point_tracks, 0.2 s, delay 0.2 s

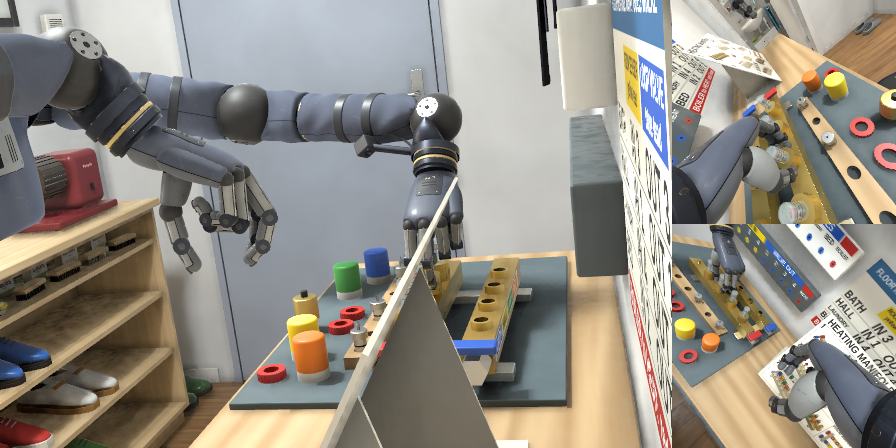R -111 29 816, 14 97 22, 99 -15 5, 40, tips 15 19 124, 24 74 125, 7 74 125, -10 40 66, -22 39 59. L 122 69 1119, 13 97 21, 27 -24 93, 25, tips 17 -27 124, 24 -68 124, 6 -68 125, -10 -43 56, -22 -42 51. Base. Camera 399, -14 -97 -21
0: (199.0, 130.8, 0.790)
1: (189.6, 258.1, 0.814)
2: (251.5, 248.4, 0.818)
3: (0.015, 0.019, 0.124)
4: (0.024, 0.074, 0.125)
5: (0.007, 0.074, 0.125)
6: (-0.010, 0.040, 0.066)
7: (-0.022, 0.039, 0.059)
10: (416.8, 186.4, 1.094)
11: (429.5, 269.6, 1.140)
12: (423.8, 279.8, 1.098)
13: (0.017, -0.027, 0.124)
14: (0.024, -0.068, 0.124)
15: (0.006, -0.068, 0.125)
16: (-0.010, -0.043, 0.056)
17: (-0.022, -0.042, 0.051)
base: (0.000, 0.000, 0.000)

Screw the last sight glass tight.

0: (199.9, 130.9, 0.790)
1: (190.3, 258.2, 0.815)
2: (252.2, 248.6, 0.818)
4: (0.024, 0.075, 0.125)
5: (0.007, 0.074, 0.124)
6: (-0.010, 0.041, 0.066)
7: (-0.021, 0.039, 0.059)
10: (417.2, 186.5, 1.093)
11: (429.8, 271.3, 1.132)
12: (425.0, 278.2, 1.104)
13: (0.013, -0.036, 0.121)
14: (0.023, -0.063, 0.123)
15: (0.006, -0.064, 0.123)
16: (-0.011, -0.043, 0.056)
17: (-0.021, -0.042, 0.051)
